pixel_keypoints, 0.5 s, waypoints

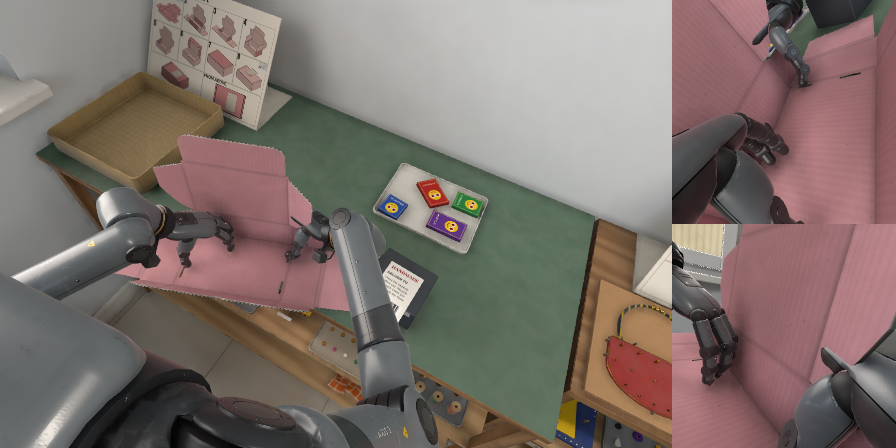R -126 26 886, -64 43 63, -43 -89 17, 76, tips 16 0 121, 28 92 125, 6 93 124, -17 92 121. L -283 63 857, -6 59 80, -83 42 -37, 78, tips 16 0 124, 28 -94 125, 6 -94 125, -17 -93 122. Base. Camera 773, 7 -58 -81

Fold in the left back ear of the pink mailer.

R477492504452554505440490512t490492497i500500500m500499500r500500500 L365469533354527537399510524t500500500i500500500m500501500r500498500 B500500500
